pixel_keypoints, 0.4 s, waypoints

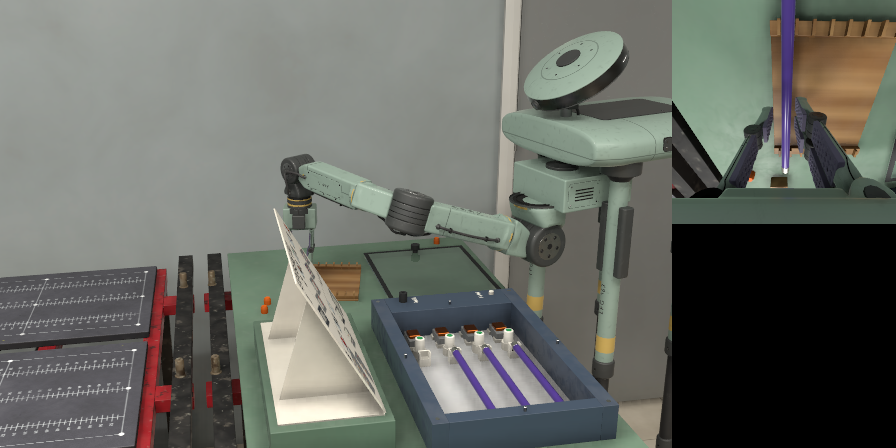R -90 93 2206, 2 95 32, 100 0 -6, 28. Base. Camera 1675, -2 -95 -32

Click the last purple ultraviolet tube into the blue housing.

R465505505458569505476569505 B500500500
